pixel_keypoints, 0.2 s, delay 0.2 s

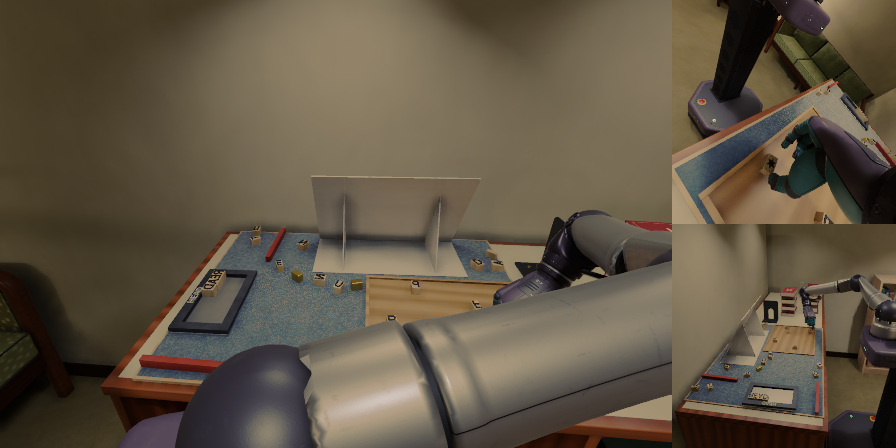R 332 222 626, 0 90 44, -95 14 -28, 27, tips 15 18 124, 15 76 126, 7 44 74, -10 41 66, -22 39 60. Base. Camera 544, -1 -90 -44

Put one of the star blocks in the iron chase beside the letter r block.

R692616517687687516667697516t500500500i500500500m500500500r500500499l500500500 B500500500
